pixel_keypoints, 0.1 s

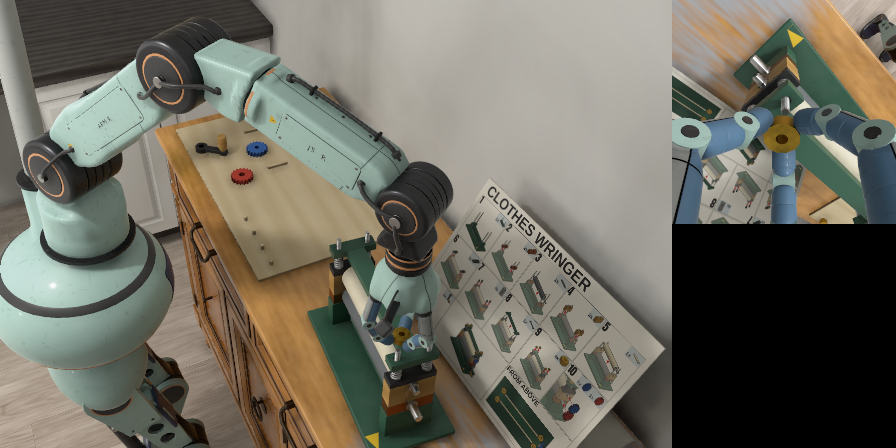R 92 159 1037, -1 74 67, -62 -53 58, 19, tips 0 -17 146, 14 8 145, -16 9 145. Base. Camera 1061, 1 -74 -67

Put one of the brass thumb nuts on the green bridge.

R568582505568676508557661500t500509496i490496496m512492493 B500500500
